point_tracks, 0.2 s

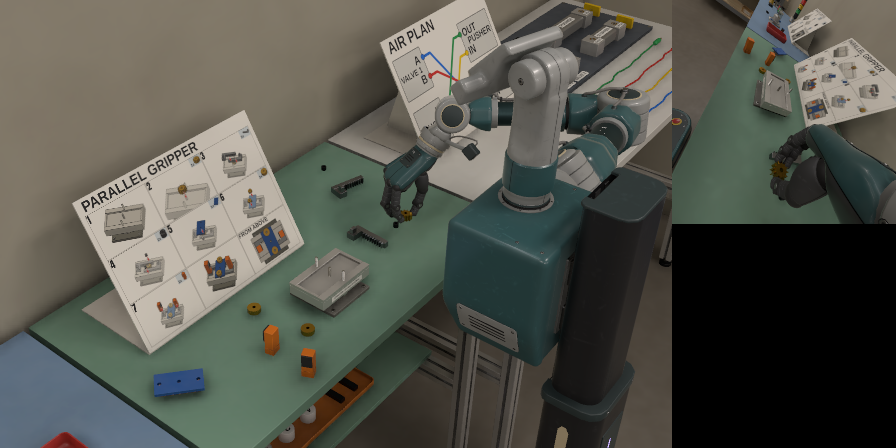R 141 -23 1893, 0 81 59, -90 26 -36, 18, tips 15 28 124, 24 62 126, 6 62 125, -10 42 57, -22 41 52. Base. Camera 1162, 0 -81 -59
0: (407.2, 161.6, 1.822)
1: (412.5, 209.2, 1.900)
2: (396.0, 214.0, 1.886)
3: (0.015, 0.028, 0.124)
4: (0.024, 0.062, 0.126)
5: (0.006, 0.062, 0.125)
6: (-0.010, 0.042, 0.057)
7: (-0.022, 0.041, 0.052)
base: (0.000, 0.000, 0.000)

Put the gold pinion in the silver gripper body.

0: (389.9, 168.0, 1.786)
1: (392.2, 217.2, 1.861)
2: (382.0, 220.4, 1.852)
3: (0.017, 0.044, 0.120)
4: (0.022, 0.053, 0.123)
5: (0.006, 0.054, 0.122)
6: (-0.010, 0.042, 0.056)
7: (-0.022, 0.041, 0.051)
